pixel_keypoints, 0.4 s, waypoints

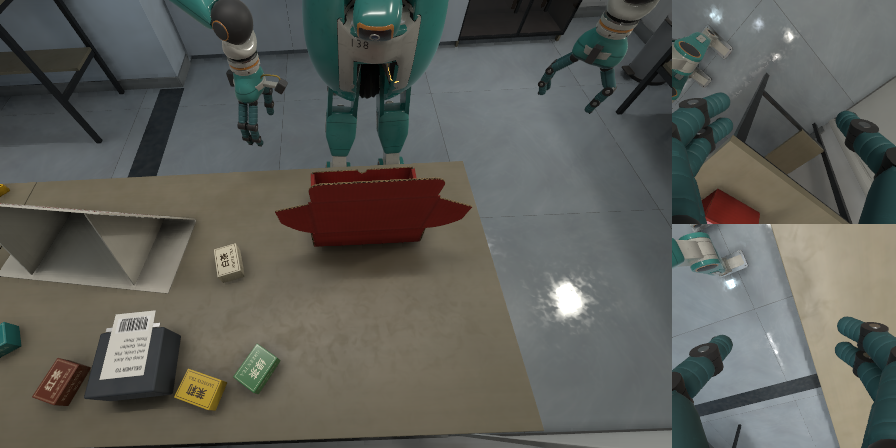R -174 -237 784, 4 52 86, -24 83 -49, 87, tips 0 -53 145, 12 51 147, -12 52 146. L 532 -293 757, 3 51 86, 72 58 -38, 88, tips 0 53 145, 12 -52 147, -12 -52 147. Base. Camera 1491, -4 -51 -86

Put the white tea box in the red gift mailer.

R413284500434327503417376498t500500500i500500500m500500500 L763232499754325498705292501t500500500i500500500m500500500 B518451547
